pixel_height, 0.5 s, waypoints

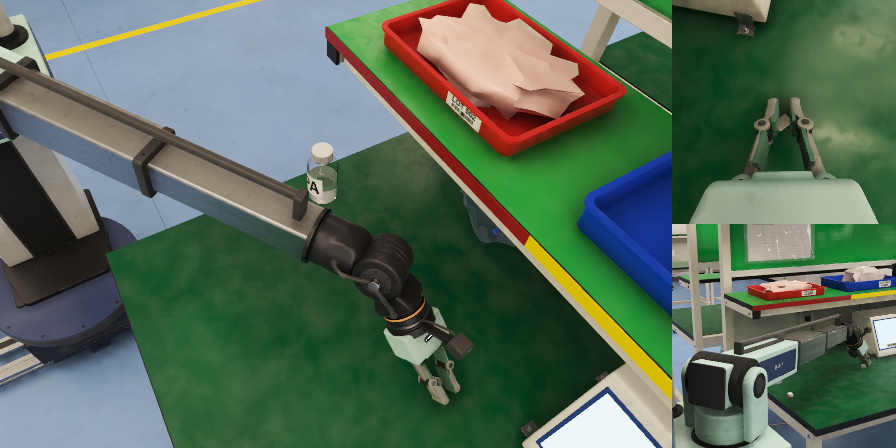R 169 763 271, 44 78 -45, -72 0 -69, 13. Base. Camera 788, 1 80 60, 100 -1 0

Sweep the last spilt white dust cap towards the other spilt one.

R389338024500500500500
